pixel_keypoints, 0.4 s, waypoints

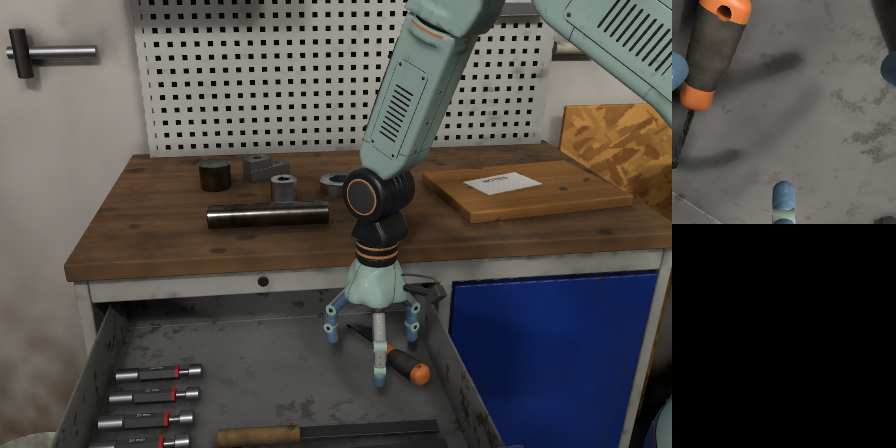R 57 185 924, 0 92 40, -85 21 -49, 123, tips 0 -70 147, 61 35 147, -60 34 147. Camera 607, 0 -92 -40

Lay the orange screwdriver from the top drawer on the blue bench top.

R549578516584659517506706514t500500500i499500500m500500500
